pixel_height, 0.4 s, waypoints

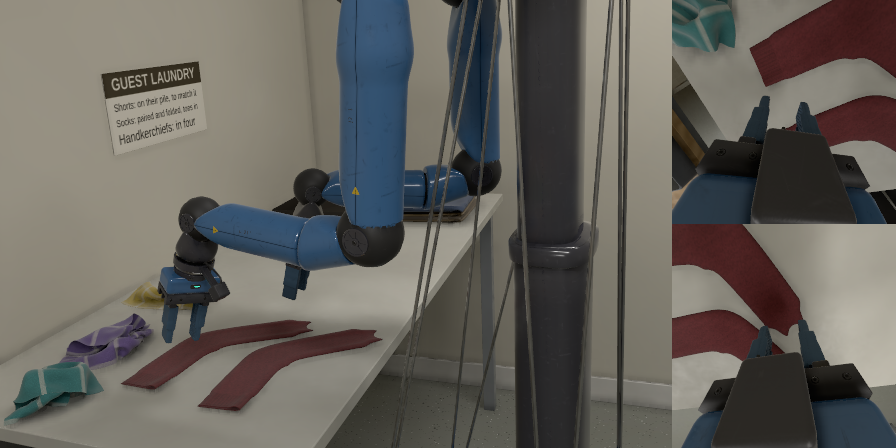R -124 506 1370, -25 96 14, 36 -4 93, 40. L -316 500 1168, -30 95 10, 83 21 52, 40. Base. Camera 601, -2 27 96, 100 8 0

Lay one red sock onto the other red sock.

R291294081488549493503 L162341085501472487503 B500500500
